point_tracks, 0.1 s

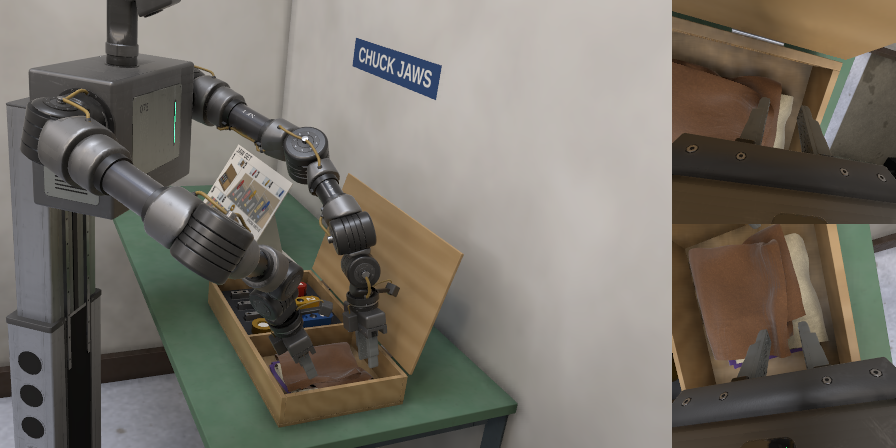R -61 300 1450, 29 78 56, 41 43 -80, 35. L 70 290 1493, 9 96 28, 42 22 -88, 35. Base. Camera 880, 12 -93 -35
0: (287.8, 325.7, 1.382)
1: (301.4, 357.3, 1.472)
2: (311.2, 373.0, 1.428)
10: (362.8, 305.5, 1.459)
11: (373.2, 361.5, 1.469)
12: (361.3, 351.6, 1.517)
base: (0.000, 0.000, 0.000)

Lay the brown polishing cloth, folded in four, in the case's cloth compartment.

0: (289.1, 323.3, 1.375)
1: (302.7, 355.2, 1.464)
2: (312.6, 370.9, 1.420)
10: (363.6, 300.6, 1.453)
11: (374.1, 356.9, 1.462)
12: (362.2, 347.1, 1.511)
